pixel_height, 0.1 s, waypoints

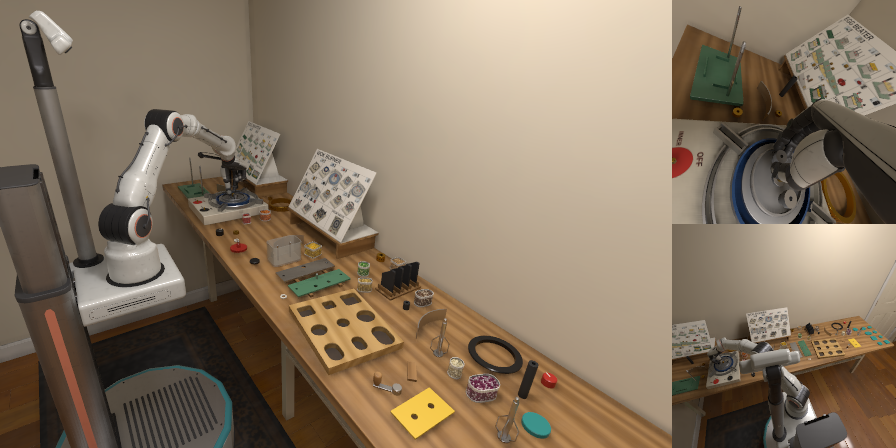R -502 652 1801, 0 100 0, 2 0 100, 18, tips 22 45 177, 34 84 178, 9 83 179, -14 57 93, -30 55 84. Base. Camera 748, 2 41 91, 100 -5 0

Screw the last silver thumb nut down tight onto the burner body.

R230189096500500500482t502529490i498486495m499488493r500500496l501501496 B500500500
